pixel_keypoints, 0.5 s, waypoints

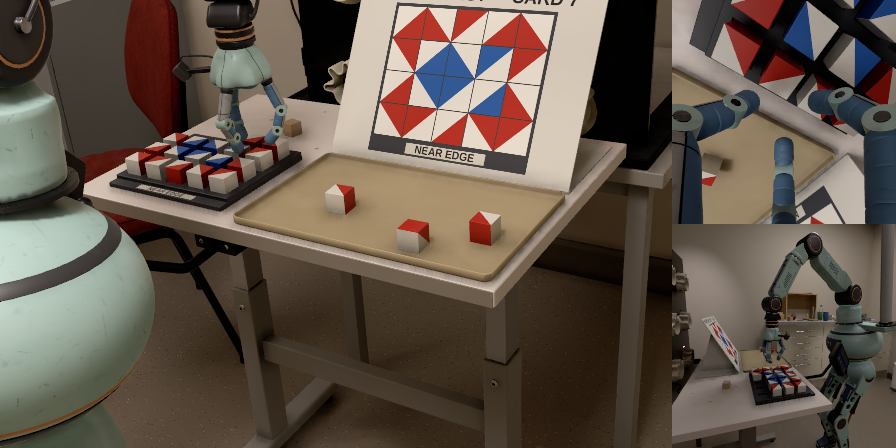R -136 -137 1430, 9 89 44, 52 -42 74, 45, tips 0 -30 147, 26 15 147, -26 15 147. Base. Camera 1312, -9 -89 -45

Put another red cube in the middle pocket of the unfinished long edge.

R467290436454414447496397431t500500500i501500500m500500500 B500500500
